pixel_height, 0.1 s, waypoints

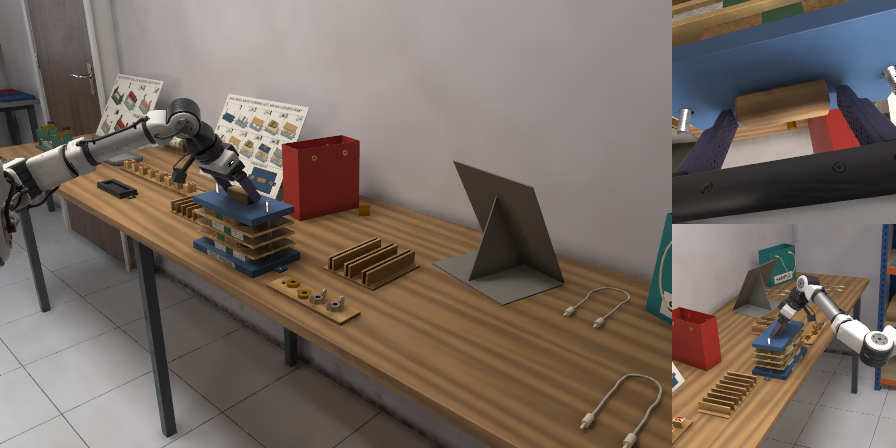R -220 394 1207, 40 83 39, -71 1 70, 96. Base. Camera 550, 0 37 93, 100 1 0

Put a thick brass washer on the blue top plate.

R237180184499500500460 B501500500
